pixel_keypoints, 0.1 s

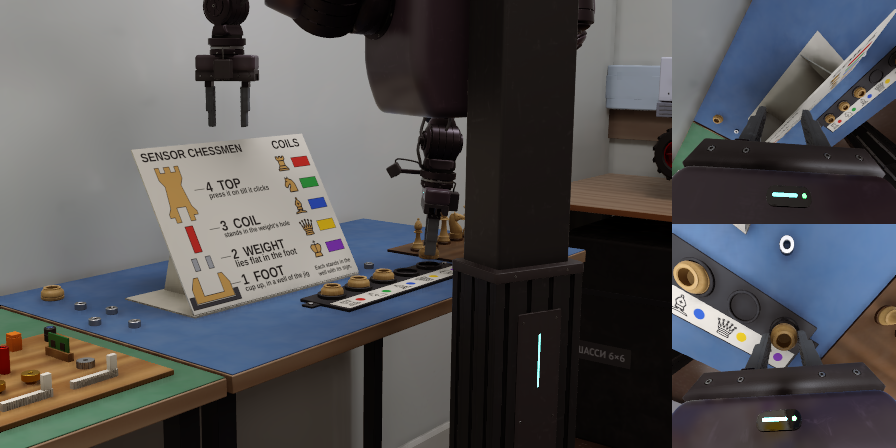R 185 45 1922, -10 98 18, 4 -17 98, 38. L -202 -194 1823, 0 98 18, 99 2 -11, 50. Base. Camera 429, 0 -98 -18

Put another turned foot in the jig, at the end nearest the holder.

R599447500592540503591533498 L391247500 B500500500
